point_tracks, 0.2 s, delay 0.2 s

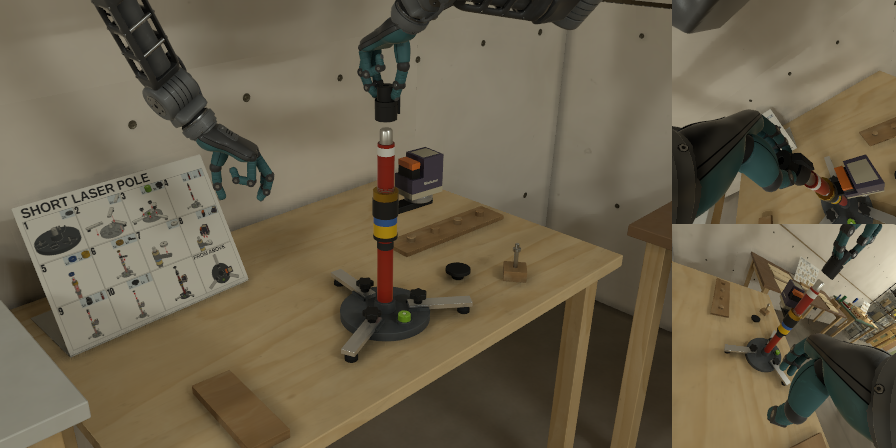R -175 -58 1340, 2 90 42, 100 -2 0, 57, tips 15 11 124, 24 82 125, 7 83 125, -10 40 66. L 89 -238 1289, 3 91 42, 74 27 -62, 23, tips 15 -27 125, 24 -64 125, 6 -65 125, -10 -43 56. Base. Camera 805, -2 -91 -42
0: (235.2, 129.2, 1.289)
1: (219.7, 192.0, 1.340)
2: (261.1, 191.0, 1.340)
3: (0.015, 0.011, 0.124)
4: (0.024, 0.082, 0.125)
5: (0.007, 0.083, 0.125)
6: (-0.010, 0.040, 0.066)
10: (385.4, 20.6, 1.239)
11: (394.6, 91.4, 1.276)
12: (375.9, 87.8, 1.302)
13: (0.015, -0.027, 0.125)
14: (0.024, -0.064, 0.125)
15: (0.006, -0.065, 0.125)
16: (-0.010, -0.043, 0.056)
base: (0.000, 0.000, 0.000)

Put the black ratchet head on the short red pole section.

0: (235.2, 129.2, 1.289)
1: (219.7, 191.9, 1.340)
2: (261.1, 191.0, 1.340)
3: (0.014, 0.010, 0.124)
4: (0.023, 0.083, 0.125)
10: (385.3, 27.3, 1.246)
11: (391.1, 97.0, 1.287)
12: (378.6, 94.6, 1.304)
13: (0.017, -0.047, 0.119)
14: (0.023, -0.057, 0.123)
15: (0.006, -0.054, 0.120)
